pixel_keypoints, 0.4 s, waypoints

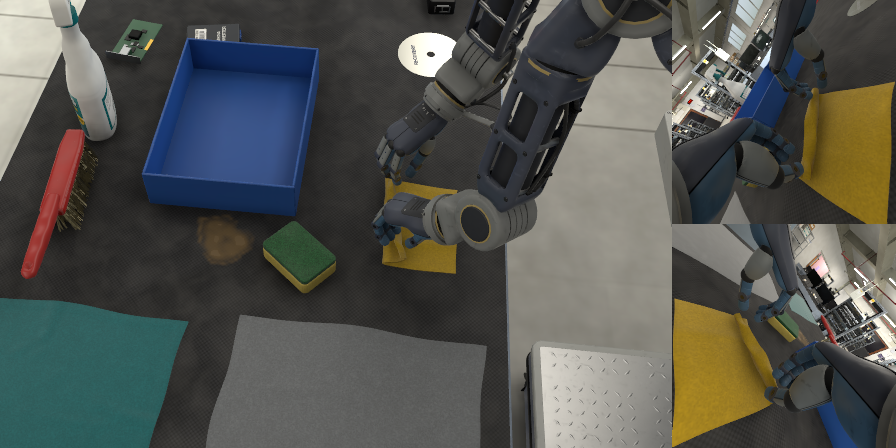R 102 -77 1184, -12 64 76, -86 31 -40, 12, tips 13 27 104, 18 51 106, 3 52 105, -11 52 103. L 95 17 1113, -11 52 85, 77 58 -26, 13, tips 13 -27 104, 17 -52 105, 3 -52 105, -11 -52 102. Camera 953, 1 -59 -80

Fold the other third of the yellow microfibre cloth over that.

R581328495575412496555422494t500500500i500499500m500500500r500500500 L581441493575523493554500494t500499500i500500500m500500500r500501500
